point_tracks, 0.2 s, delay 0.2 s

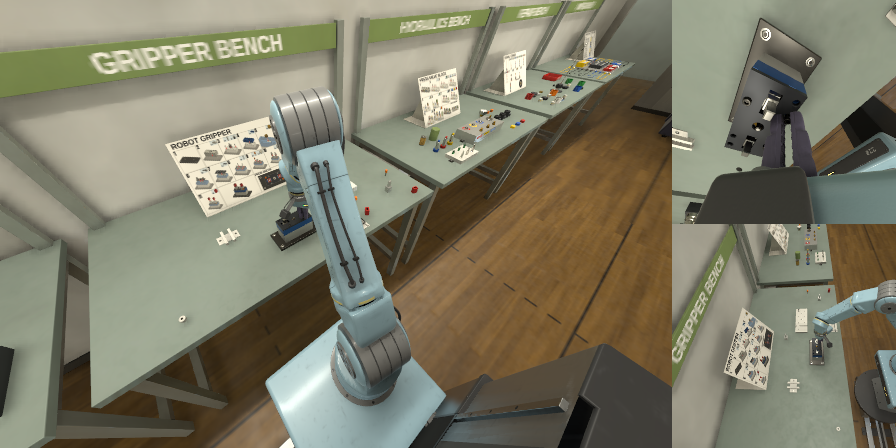R -121 -33 808, 0 68 73, 98 15 -13, 7. Base. Camera 666, 0 -68 -73
0: (297.6, 187.3, 0.721)
1: (298.0, 213.4, 0.810)
2: (305.2, 214.4, 0.807)
base: (0.000, 0.000, 0.000)

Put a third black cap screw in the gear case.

0: (296.9, 188.1, 0.720)
1: (295.4, 216.3, 0.802)
2: (306.7, 213.2, 0.813)
